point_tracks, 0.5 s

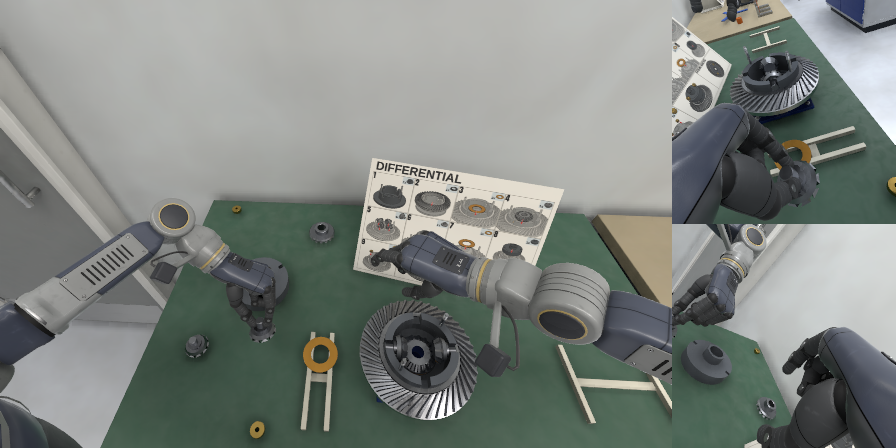R 94 88 515, -36 33 87, -72 -69 -4, 38, tips 15 11 124, 15 83 125, 6 43 74, -10 40 66, -21 39 59. L -142 181 578, 9 91 40, -100 9 4, 2, tips 15 -34 124, 16 -57 125, 7 -45 63, -10 -42 56, -22 -42 51. Base. Camera 710, 0 -67 -74
0: (438.8, 259.3, 0.410)
1: (404.0, 287.4, 0.516)
2: (379.2, 263.9, 0.514)
3: (0.015, 0.011, 0.124)
4: (0.015, 0.083, 0.125)
5: (0.006, 0.043, 0.074)
6: (-0.010, 0.040, 0.066)
7: (-0.021, 0.039, 0.059)
10: (245.5, 264.9, 0.530)
11: (253.1, 320.2, 0.578)
12: (264.8, 319.4, 0.578)
13: (0.015, -0.034, 0.124)
14: (0.016, -0.057, 0.125)
15: (0.007, -0.045, 0.063)
16: (-0.010, -0.042, 0.056)
17: (-0.022, -0.042, 0.051)
base: (0.000, 0.000, 0.000)

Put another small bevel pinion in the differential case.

0: (436.1, 261.1, 0.410)
1: (391.7, 272.6, 0.522)
2: (377.3, 242.6, 0.514)
3: (0.015, 0.010, 0.124)
4: (0.015, 0.084, 0.125)
5: (0.006, 0.044, 0.074)
10: (287.5, 223.3, 0.563)
11: (302.3, 285.5, 0.579)
12: (312.4, 281.9, 0.582)
13: (0.021, -0.064, 0.110)
14: (0.022, -0.027, 0.110)
17: (-0.021, -0.041, 0.052)
